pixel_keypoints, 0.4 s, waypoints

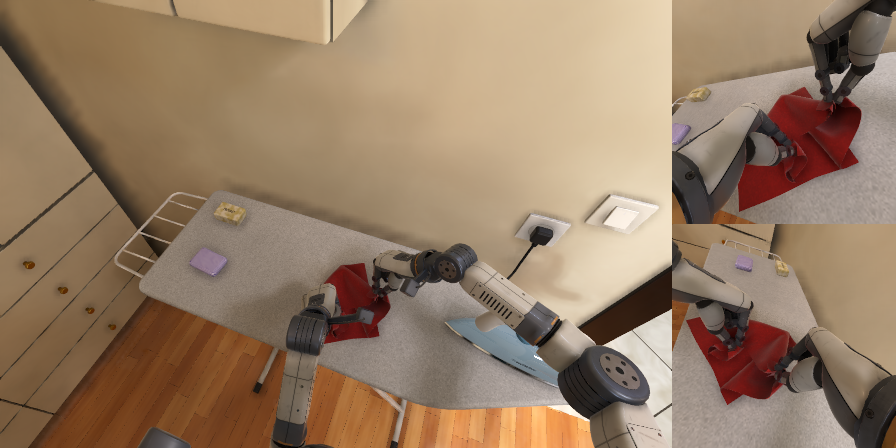R 100 152 791, -22 72 66, -64 -62 46, 0, tips 14 39 125, 20 50 125, 7 45 63, -10 43 56, -22 42 51. L 4 207 792, 28 54 79, 14 79 -59, 0, tips 15 -39 125, 16 -53 126, 6 -45 63, -10 -43 56, -22 -42 51. Camera 1664, 1 -61 -79

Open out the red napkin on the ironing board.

R558544500545600500539591499t503516494i499484493m500500500r500500500l501499501 L486601503502637503501625503t502476490i504523490m500500500r500500500l500500500
